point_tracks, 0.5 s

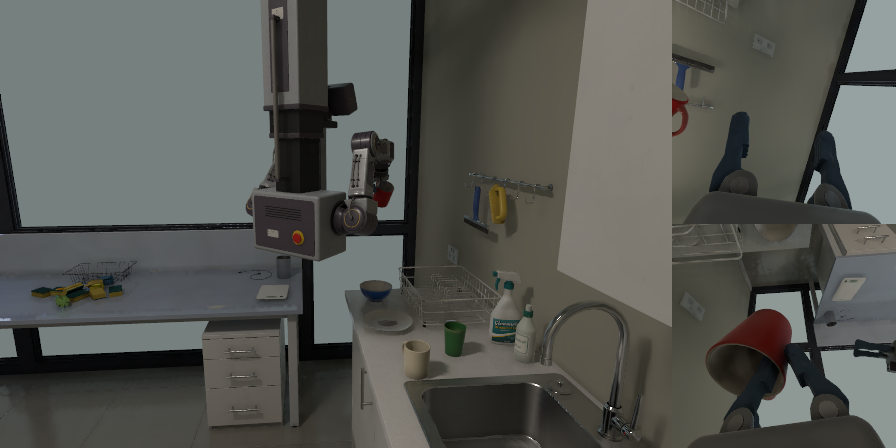R 176 -150 1734, -5 68 74, -96 16 -22, 3. L -44 -118 1923, 82 24 52, -49 -17 85, 72. Base. Camera 1628, 0 -98 -20
0: (379.5, 166.5, 1.646)
1: (378.3, 187.8, 1.736)
2: (373.2, 188.5, 1.731)
10: (304.2, 191.2, 1.860)
11: (321.2, 197.1, 1.962)
12: (330.4, 199.4, 1.884)
base: (0.000, 0.000, 0.000)

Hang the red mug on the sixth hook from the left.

0: (379.4, 166.4, 1.645)
1: (377.9, 187.7, 1.736)
2: (373.5, 188.4, 1.731)
10: (304.1, 191.2, 1.860)
11: (321.2, 197.2, 1.962)
12: (330.3, 199.5, 1.884)
base: (-0.011, -0.113, -0.289)
